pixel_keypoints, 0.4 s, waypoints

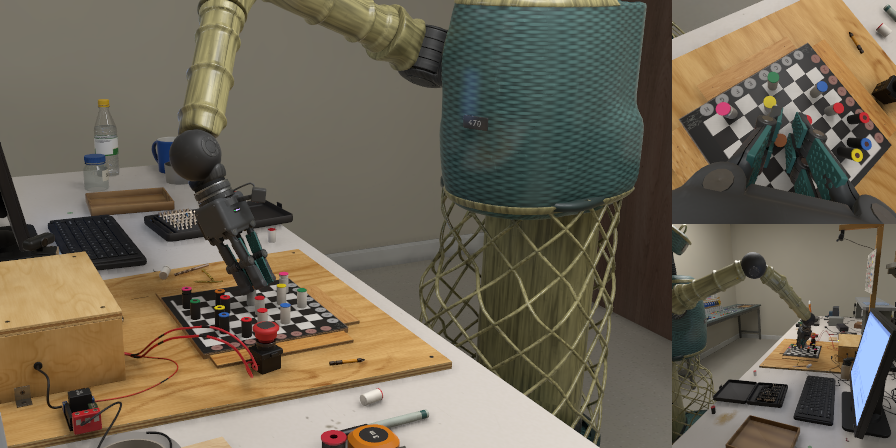R -137 92 1441, 43 90 4, -45 25 -86, 16. Camera 562, 1 -96 -29

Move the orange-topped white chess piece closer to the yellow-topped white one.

R387475497423566496413574499
